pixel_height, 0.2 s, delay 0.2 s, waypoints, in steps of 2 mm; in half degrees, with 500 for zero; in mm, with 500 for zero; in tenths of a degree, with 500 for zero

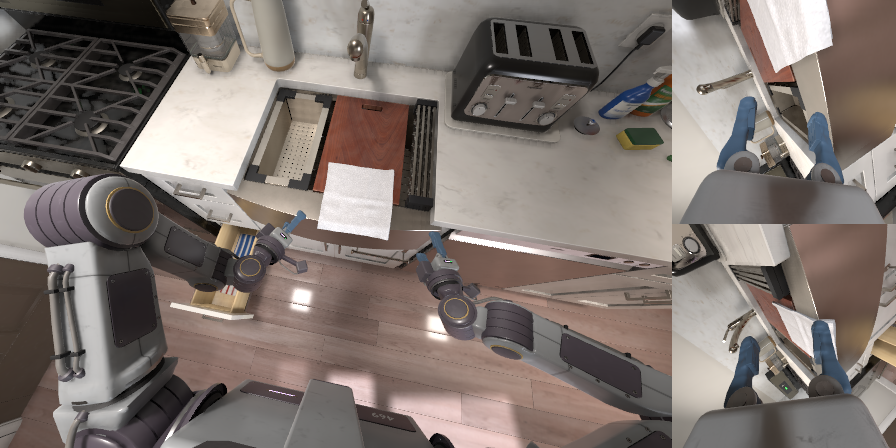R 225 530 144, 1 50 87, -18 85 -49, 59. L -111 545 217, 39 42 82, -61 78 -12, 58. Base. Camera 1515, 0 93 36, 100 0 0

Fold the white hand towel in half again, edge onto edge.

R412246485500499500500 L302225480499495489500 B500500500
